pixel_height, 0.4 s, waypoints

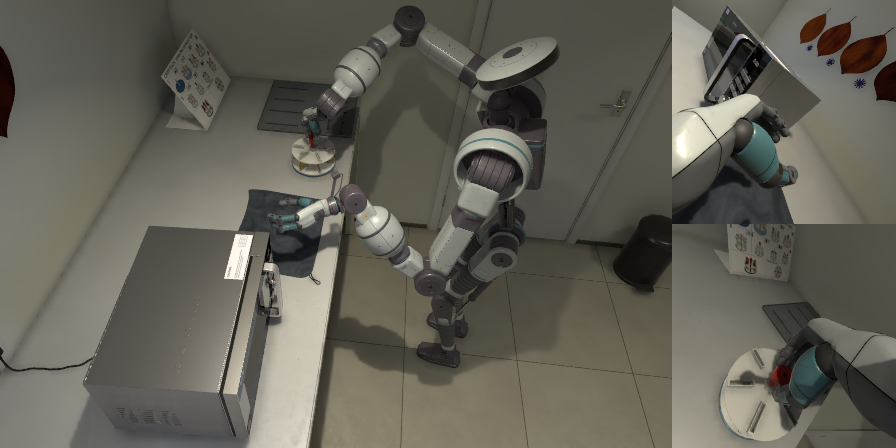R -70 1299 1681, 0 100 0, -43 0 91, 33, tips 21 28 153, 34 81 154, 9 82 154. L -170 1248 1211, -90 26 36, 37 0 93, 56, tips 21 -20 153, 34 -96 154, 9 -96 154. Base. Camera 1439, 1 73 68, 100 -2 0

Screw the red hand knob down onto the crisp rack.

R312136140500406500507t500498500i500506500m500506500 L278210191500500500501t500499500i500500500m500500500 B500500500
